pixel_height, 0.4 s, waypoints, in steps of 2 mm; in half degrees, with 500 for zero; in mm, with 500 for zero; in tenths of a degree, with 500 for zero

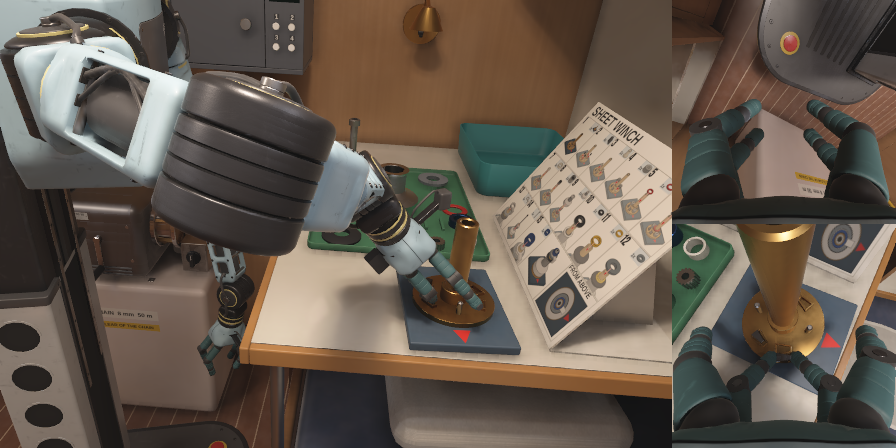R 165 411 605, 57 78 26, 41 1 -91, 112, tips 19 -80 124, 19 80 124, -19 15 133, -19 -15 134. L -240 896 923, -20 98 -2, -81 -18 -55, 46, tips 19 31 131, 19 -31 131, -19 -31 131, -19 31 131. Base. Camera 1358, 2 47 88, 100 -5 0

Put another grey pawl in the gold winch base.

R434279474500498500500t500500500i500500500m500491497r500509497 L221361231500500500501t500500500i500500501m500500501r500500501 B500500500
